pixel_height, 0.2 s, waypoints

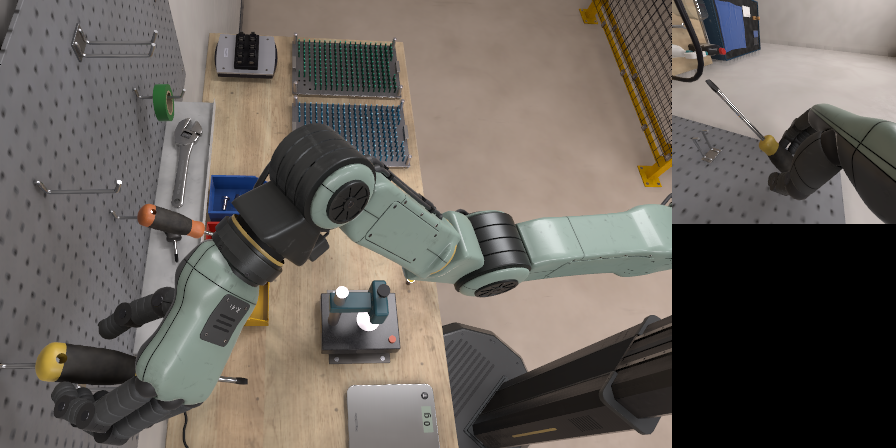R -164 482 96, -86 51 -2, 2 -1 -100, 45, tips 20 25 148, 27 89 150, 5 90 149, -16 88 146. Camera 1293, 8 89 46, 100 -10 0

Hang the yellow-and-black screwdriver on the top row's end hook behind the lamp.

R113360815500499501502t500497500i501501500m500500501r500503500
